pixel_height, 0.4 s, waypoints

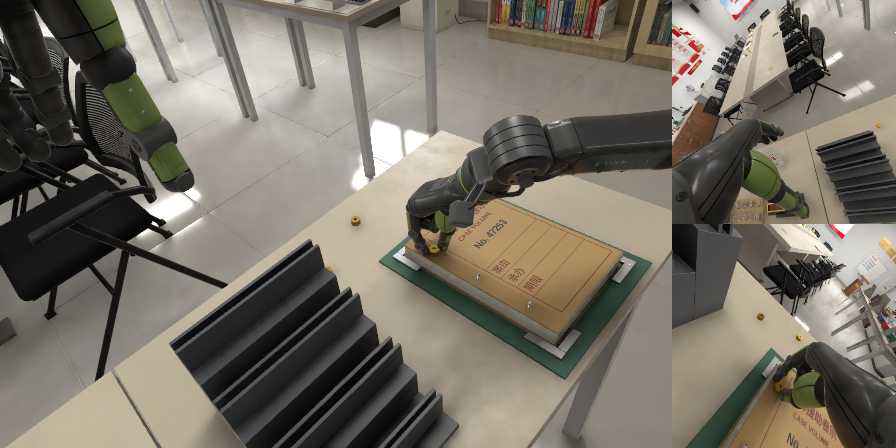R 68 520 505, 1 100 0, -79 0 61, 0, tips 4 39 125, 25 57 126, 6 45 69, -10 41 63, -22 41 56. L -151 117 218, 0 100 0, 84 0 -54, 96, tips 15 12 123, 21 -106 124, 4 -106 125, -13 -107 122, -28 -104 102. Camera 567, -11 66 74, 99 16 0

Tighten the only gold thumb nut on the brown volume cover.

R433245048t513508498i495491495m500500499l500500500 L102147450
